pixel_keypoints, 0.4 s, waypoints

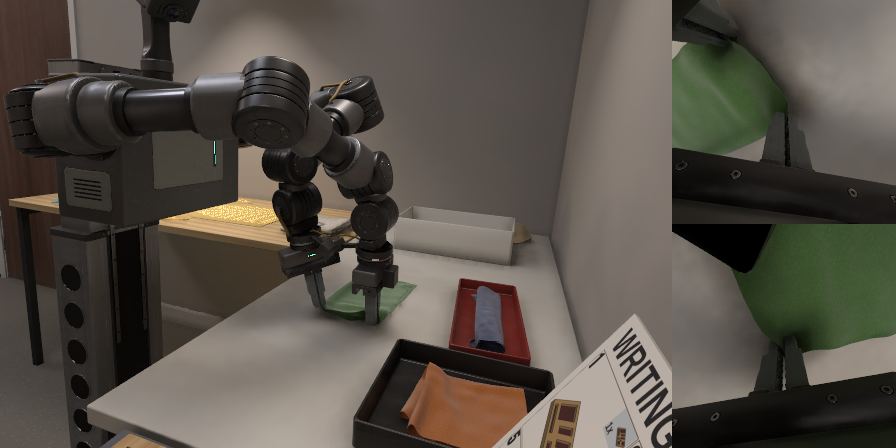R 72 183 881, 0 94 33, 40 -30 87, 5. L -36 154 913, 18 94 30, -92 27 -29, 2. Base. Camera 1161, 5 -97 -22

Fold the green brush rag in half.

R538545498534632500537625494 L470530500478612501486609499 B500500500
